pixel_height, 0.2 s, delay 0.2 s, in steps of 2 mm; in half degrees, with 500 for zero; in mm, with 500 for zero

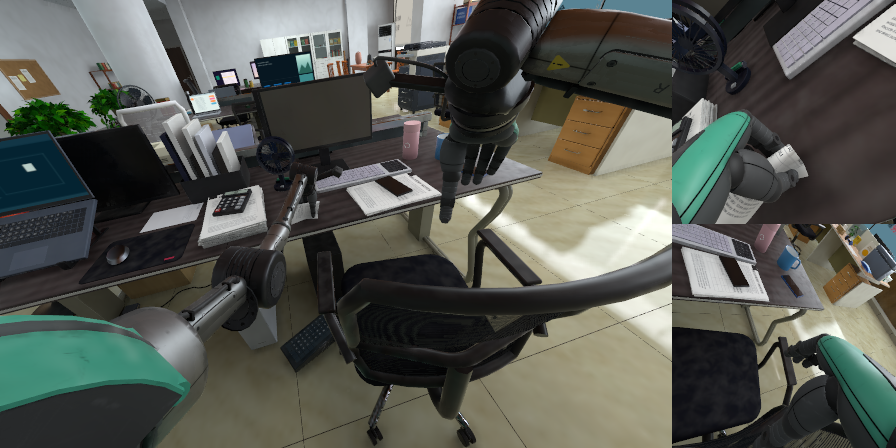R 158 197 312, 0 100 0, 51 0 86, 96, tips 15 -12 123, 21 106 124, 4 106 125, -13 107 122, -28 104 102. L -139 450 683, -1 100 0, 31 0 -95, 2, tips 15 -35 125, 21 -50 125, 4 -53 125, -12 -47 122, -28 -49 110. Camera 1221, -7 60 80, 99 12 0

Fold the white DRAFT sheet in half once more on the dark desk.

R452193512 L311211385500500500548t499528501i500468502m500471502r499462502l497464501
